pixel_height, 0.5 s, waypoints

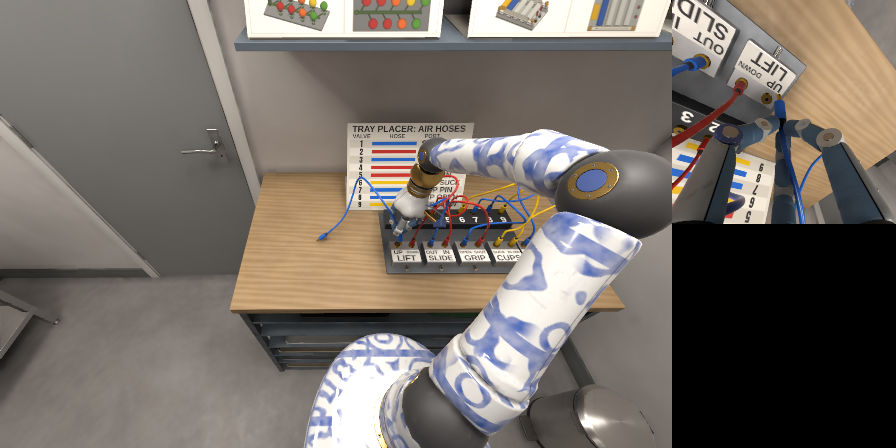R 178 598 483, -14 99 -1, -98 -14 -10, 5, tips 0 -14 148, 5 5 147, -10 5 148. Base. Head 0 50. Camera 736, 0 77 64, 100 0 0

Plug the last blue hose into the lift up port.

R397228138500500500495t500502499i496496497m503500498 B500500500
